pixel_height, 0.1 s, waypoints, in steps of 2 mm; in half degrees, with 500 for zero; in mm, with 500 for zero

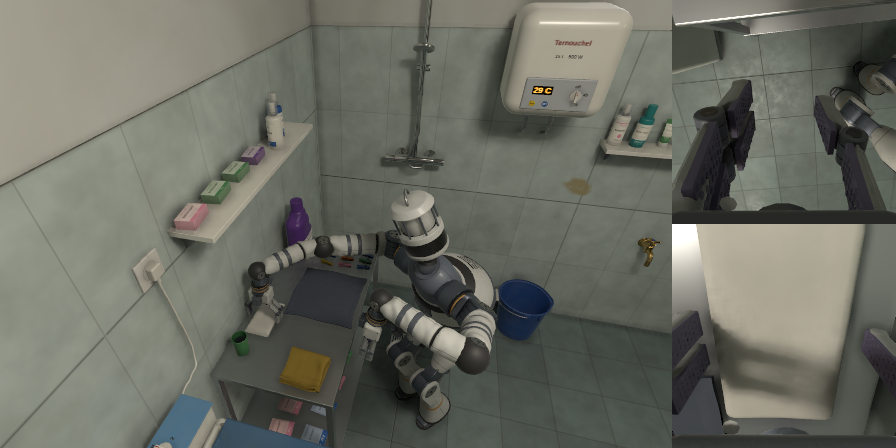R -319 1179 1015, -2 100 -6, -96 0 28, 114. L 74 1043 761, -14 99 5, 37 1 93, 48. Camera 1895, -2 59 81, 100 3 0

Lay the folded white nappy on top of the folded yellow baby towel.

R264315358500500500463 L368346426500500500500
